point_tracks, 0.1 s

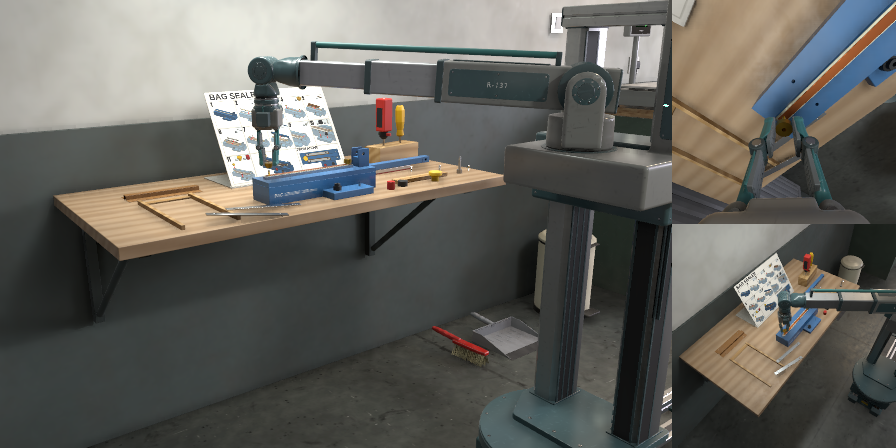R -176 -169 1688, 1 96 27, 98 3 -17, 21. Base. Camera 1227, -1 -96 -27
0: (266.0, 112.3, 1.656)
1: (260.4, 158.4, 1.692)
2: (275.7, 158.6, 1.685)
base: (0.000, 0.000, 0.000)

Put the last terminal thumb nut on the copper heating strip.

0: (265.9, 113.6, 1.656)
1: (262.3, 159.6, 1.691)
2: (273.5, 159.8, 1.686)
